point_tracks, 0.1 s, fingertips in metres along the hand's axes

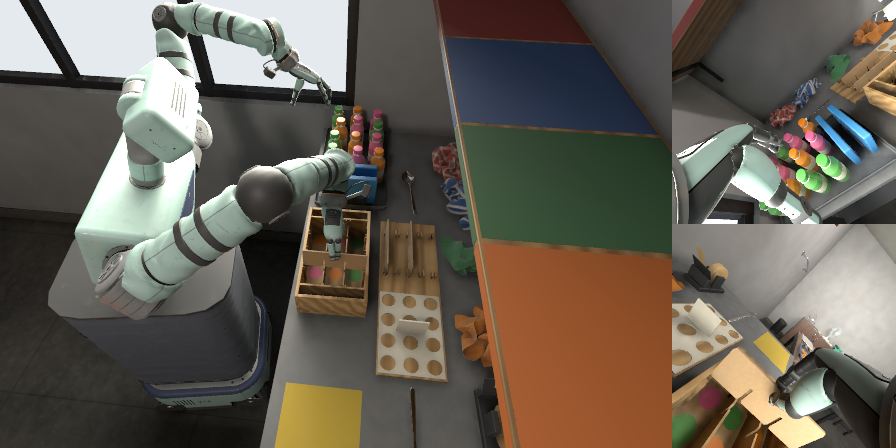R -2 72 877, -1 79 61, -11 61 -79, 0, tips 14 34 103, 18 43 106, 7 44 105. L -72 -344 1046, -1 63 77, -100 4 -5, 81, tips 13 10 103, 18 -89 104, 3 -90 105. Base. Camera 1645, 1 -63 -77
0: (334.8, 212.7, 0.803)
1: (334.6, 250.8, 0.885)
2: (333.6, 256.4, 0.869)
3 thumb: (0.014, 0.034, 0.103)
4 index: (0.018, 0.043, 0.106)
5 middle: (0.007, 0.044, 0.105)
10: (307.5, 59.8, 0.953)
11: (291.6, 101.7, 1.043)
12: (327.3, 100.7, 1.048)
13 thumb: (0.013, 0.010, 0.103)
14 index: (0.018, -0.089, 0.104)
15 middle: (0.003, -0.090, 0.105)
base: (0.000, 0.000, 0.000)

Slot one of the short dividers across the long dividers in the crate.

0: (334.8, 213.5, 0.807)
1: (334.2, 251.7, 0.887)
2: (333.2, 257.4, 0.871)
3 thumb: (0.016, 0.059, 0.090)
4 index: (0.015, 0.023, 0.095)
5 middle: (0.004, 0.032, 0.098)
10: (307.4, 59.8, 0.953)
11: (291.7, 101.7, 1.043)
12: (327.3, 100.7, 1.048)
